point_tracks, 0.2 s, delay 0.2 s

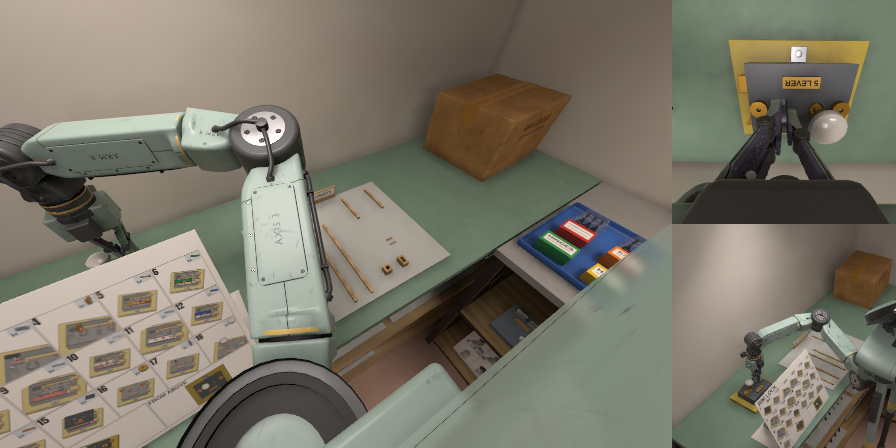R -456 66 532, 0 67 74, -86 38 -34, 4. Base. Head -30 48. Camera 540, 0 -67 -74
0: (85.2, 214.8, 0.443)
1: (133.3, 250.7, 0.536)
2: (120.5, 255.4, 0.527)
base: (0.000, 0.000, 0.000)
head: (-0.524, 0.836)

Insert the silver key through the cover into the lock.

0: (87.5, 216.9, 0.447)
1: (133.7, 252.6, 0.539)
2: (123.3, 256.4, 0.532)
